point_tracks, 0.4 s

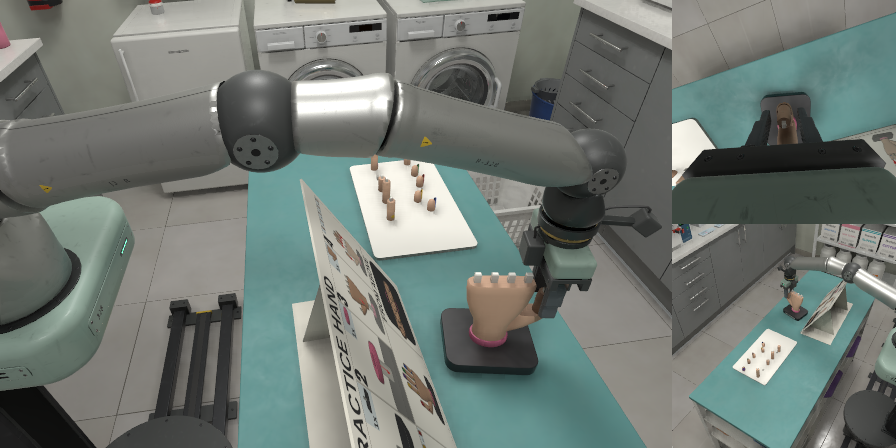R 297 105 646, 7 77 63, -8 64 -77, 38. Base. Camera 623, -5 -77 -64
0: (562.7, 232.6, 0.570)
1: (536.8, 281.1, 0.668)
2: (548.0, 312.0, 0.624)
base: (0.000, 0.000, 0.000)

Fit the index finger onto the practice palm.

0: (570.4, 191.6, 0.538)
1: (542.8, 248.4, 0.637)
2: (552.8, 278.6, 0.593)
